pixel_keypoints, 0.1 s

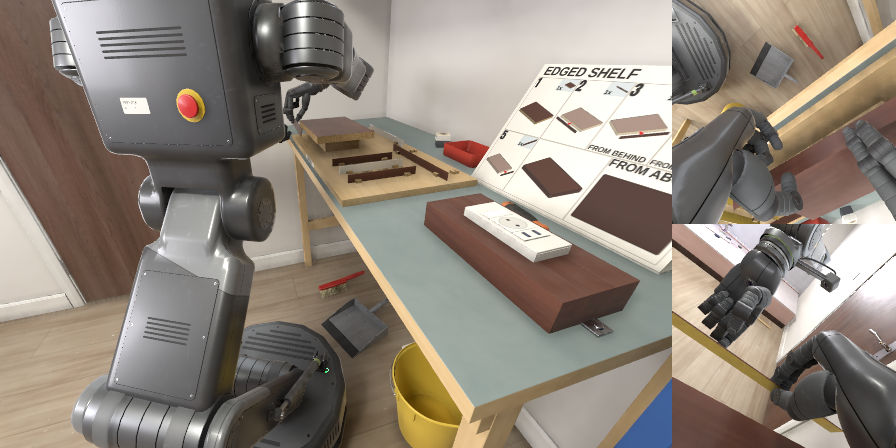R -150 -372 1064, -26 88 39, -92 -10 -38, 0, tips 15 38 124, 23 51 125, 8 49 125, -10 43 56, -22 42 51. L -140 -321 988, 94 3 34, 18 -89 -42, 17, tips 17 -24 107, 17 -69 108, 6 -43 74, -10 -40 66, -21 -39 60. Base. Camera 1147, -3 -87 -49

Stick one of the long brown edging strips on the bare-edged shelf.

R464289500t503518493i498492497m496490494r500500500l501500500 L421346502t500500501i500500500m500500500r500500500l500500500 B500500500
